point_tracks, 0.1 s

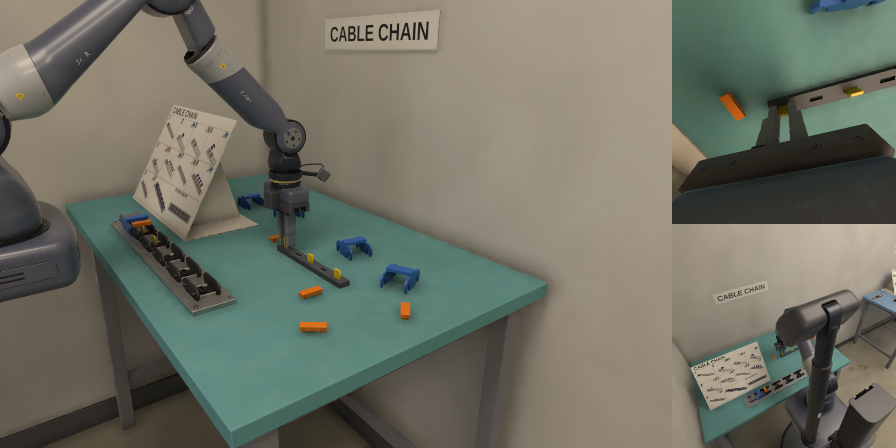R -107 32 1057, -1 94 33, 60 27 -75, 15. Base. Camera 414, 1 -94 -33
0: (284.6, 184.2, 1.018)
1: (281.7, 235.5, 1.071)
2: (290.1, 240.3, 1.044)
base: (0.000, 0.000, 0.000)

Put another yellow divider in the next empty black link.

0: (284.1, 175.4, 1.011)
1: (282.9, 228.4, 1.059)
2: (287.7, 231.0, 1.043)
